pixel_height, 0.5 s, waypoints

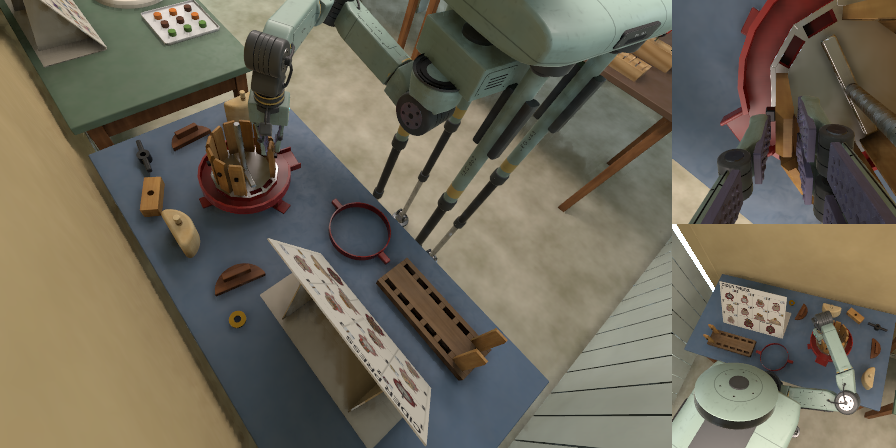R -87 645 588, -3 100 2, -100 -3 1, 18. Base. Camera 840, 10 86 50, 99 -12 0

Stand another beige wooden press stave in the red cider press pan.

R270137220499501500512 B500500500
